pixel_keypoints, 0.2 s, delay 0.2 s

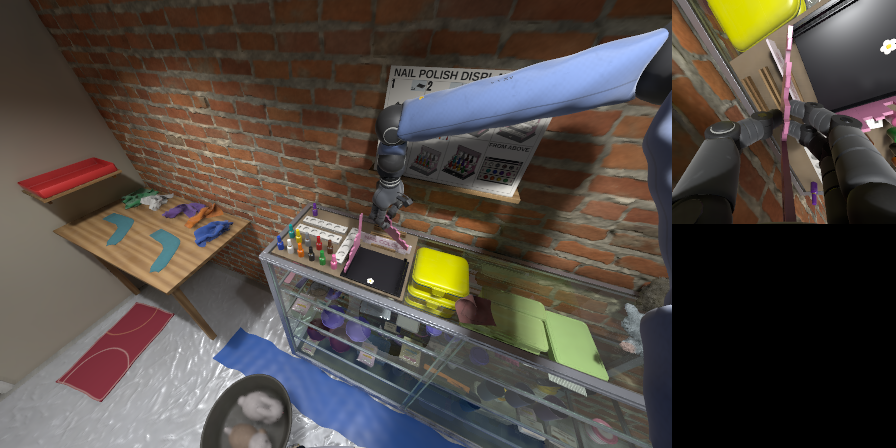R 183 -15 813, 12 62 78, -79 53 -30, 1, tips 0 -12 175, 15 12 178, -15 11 178. Base. Head 0 40. Camera 1771, 0 -76 -65

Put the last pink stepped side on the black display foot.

R564469459561509449558510457t500509496i500491496m500492497 B500500500 E501500
